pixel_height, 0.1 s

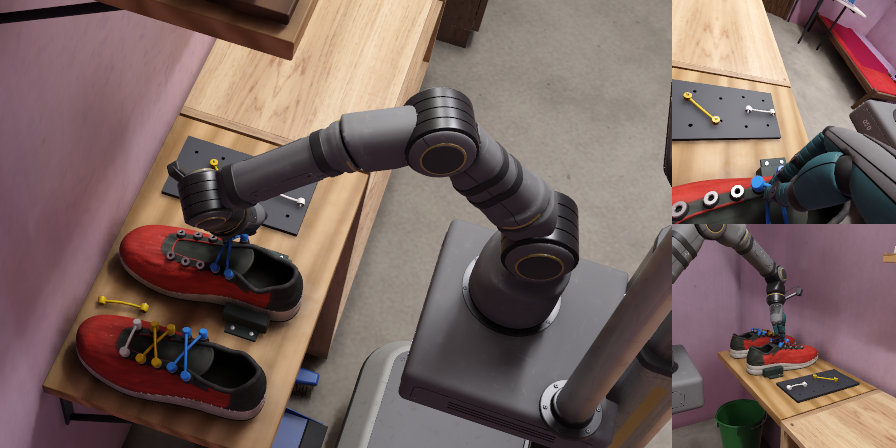R -2 1401 875, -27 96 7, 86 21 47, 0, tips 13 34 105, 14 44 106, 6 37 55. Base. Camera 1515, 9 84 54, 99 -11 0

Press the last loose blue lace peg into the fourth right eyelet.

R235231115502505508500t500510497i501489496m500500500 B500500500
